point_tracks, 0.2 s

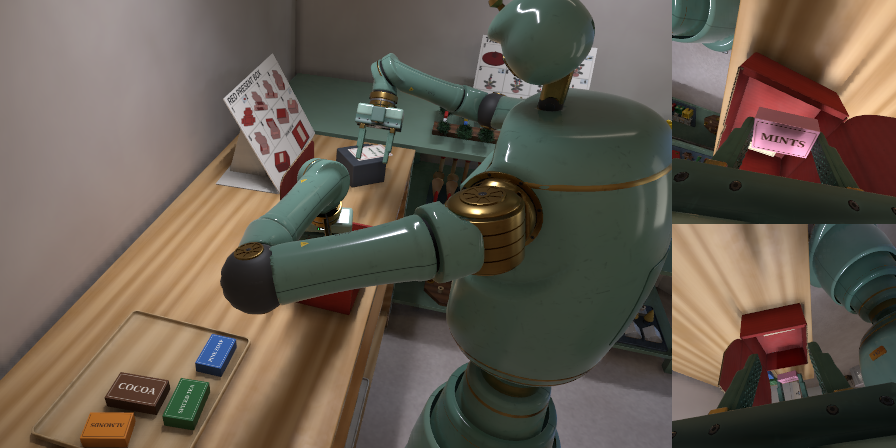R 89 -165 1309, -19 98 0, 97 19 -18, 55. L -27 59 1099, -2 64 77, -100 -7 2, 64. Base. Camera 1597, 5 -82 -56
0: (380.8, 107.2, 1.309)
1: (356.3, 152.8, 1.315)
2: (386.4, 158.0, 1.302)
10: (322.2, 213.5, 1.007)
11: (301.4, 250.5, 1.100)
12: (342.2, 253.3, 1.098)
base: (0.000, 0.000, 0.000)

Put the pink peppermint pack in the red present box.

0: (381.0, 107.2, 1.309)
1: (356.5, 152.7, 1.315)
2: (386.6, 157.9, 1.302)
10: (328.5, 201.8, 1.066)
11: (313.7, 236.1, 1.165)
12: (347.3, 242.0, 1.152)
